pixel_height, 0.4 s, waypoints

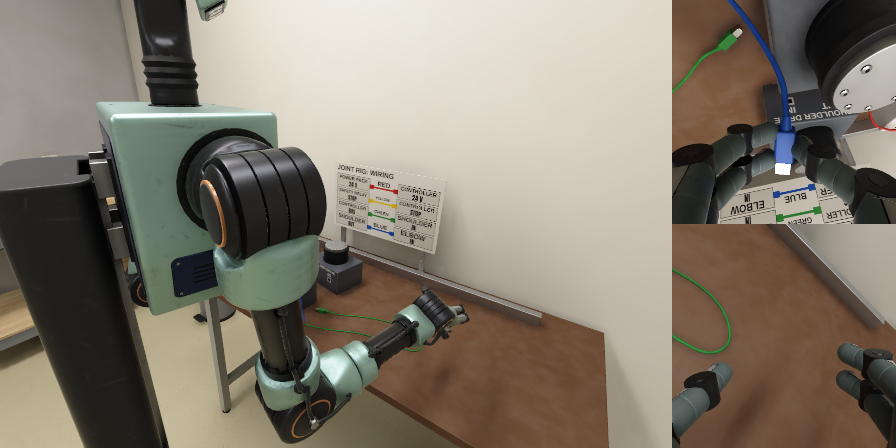R 296 562 694, 39 64 66, 86 -51 -2, 80, tips 0 -49 145, 12 48 147, -12 48 146. L -83 525 949, 36 76 54, -66 -20 73, 9, tips 0 13 145, 12 -12 146, -12 -12 146. Base. Camera 717, 1 38 93, 100 -2 0

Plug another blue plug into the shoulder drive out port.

R431326089518507526501t500499500i500500500m500500500 L307261192500499500491t500474486i500523489m500523489 B500500500
